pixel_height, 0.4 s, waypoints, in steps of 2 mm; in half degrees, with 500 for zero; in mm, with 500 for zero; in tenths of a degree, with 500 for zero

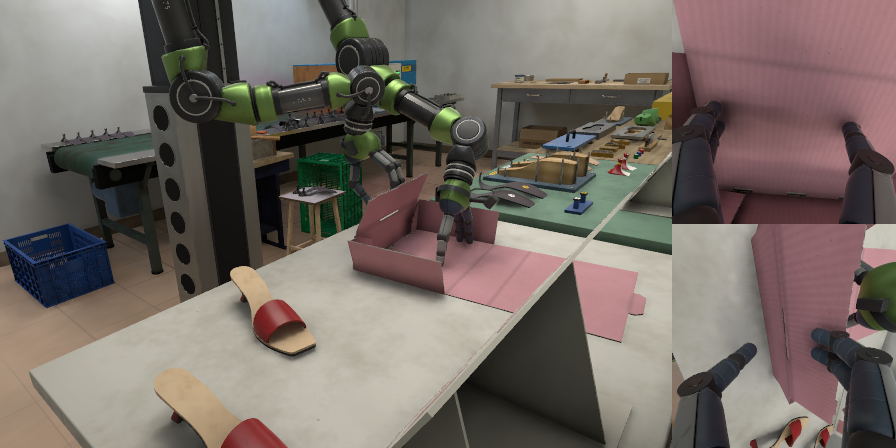R 90 290 987, 37 89 -26, 72 -45 -52, 60, tips 0 -39 145, 12 38 147, -12 38 147. L 238 397 918, 1 100 0, -56 0 -83, 126, tips 0 75 145, 12 -74 147, -12 -74 146. Base. Camera 1213, -1 34 94, 100 4 0

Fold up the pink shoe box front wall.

R389200455503500505502t500500500i500501500m500502500 L451249405500500501491t500497502i500503501m500503502 B500500500
